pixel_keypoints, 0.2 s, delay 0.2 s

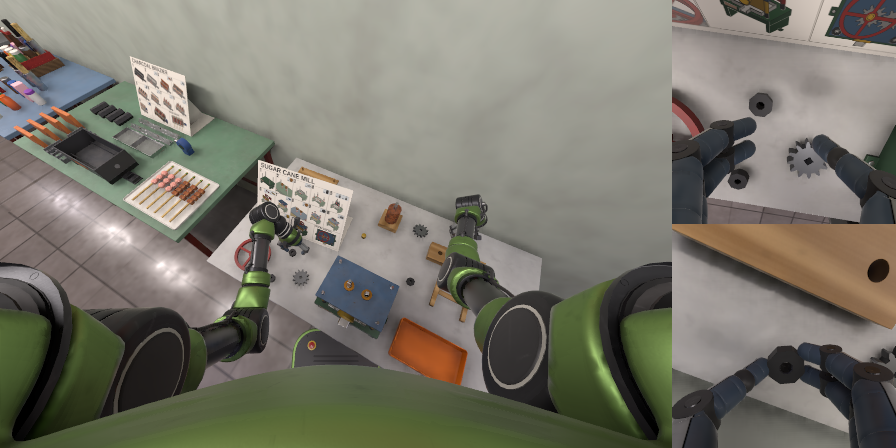R 541 45 1003, 0 50 87, -100 3 -2, 24, tips 0 -20 145, 12 21 146, -12 20 147. L -165 103 929, 1 49 87, 94 30 -18, 50, tips 0 34 146, 12 -33 146, -12 -33 147. Base. Head 0 60. Camera 954, 0 -50 -87

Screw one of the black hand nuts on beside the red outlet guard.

R636493500624513500619514500t500512496i500489497m500490497 L449515550462540542446529545t500500500i500500500m500500500 B500500500 E500500
